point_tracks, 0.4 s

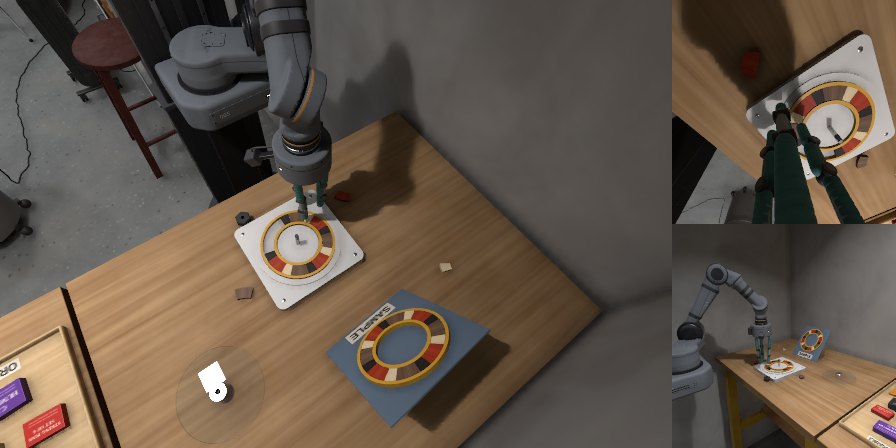R -60 -44 732, -2 47 88, 70 64 -33, 36. Base. Camera 681, 2 -46 -89
0: (303.8, 168.9, 0.626)
1: (298.8, 194.8, 0.741)
2: (316.1, 210.9, 0.723)
base: (0.000, 0.000, 0.000)

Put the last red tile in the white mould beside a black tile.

0: (343.6, 155.2, 0.647)
1: (336.7, 179.9, 0.765)
2: (345.9, 199.8, 0.741)
